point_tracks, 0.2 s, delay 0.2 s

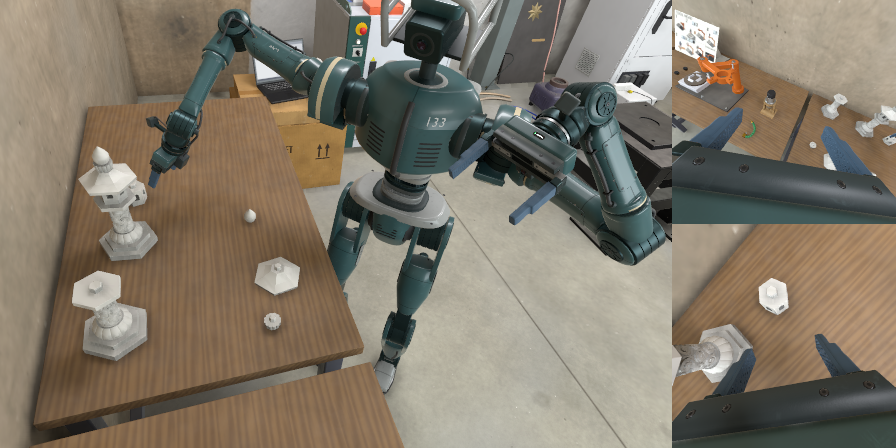R -493 -142 1227, -51 52 69, 33 -63 71, 83. L 222 -49 641, -76 64 -6, -56 -61 57, 110. Base. Camera 1770, 10 -72 -69
0: (172.4, 146.1, 1.145)
1: (150.6, 183.3, 1.191)
2: (172.8, 163.5, 1.264)
10: (543.6, 139.2, 0.648)
11: (453.3, 167.0, 0.678)
12: (519.4, 216.5, 0.604)
base: (0.000, 0.000, 0.000)

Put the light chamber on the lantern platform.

0: (142.5, 146.1, 1.164)
1: (122.3, 180.5, 1.217)
2: (149.4, 162.5, 1.287)
10: (543.4, 139.3, 0.648)
11: (453.1, 167.1, 0.678)
12: (519.3, 216.5, 0.604)
